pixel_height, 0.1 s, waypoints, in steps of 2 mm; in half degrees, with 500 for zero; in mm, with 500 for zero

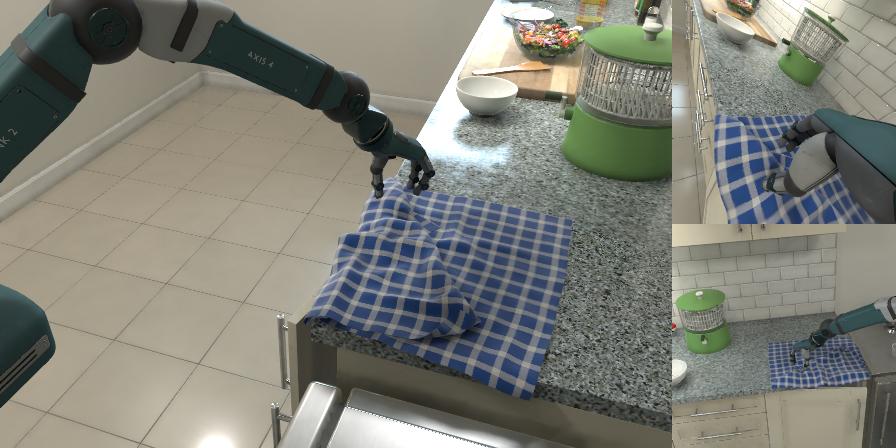R 108 542 944, -4 99 16, 95 -1 32, 51, tips 14 17 126, 22 81 127, 4 85 127. Camera 1523, 0 55 84, 100 -1 0

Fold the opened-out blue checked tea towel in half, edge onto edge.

R412196483498503502525t501484499i499511498m500506499
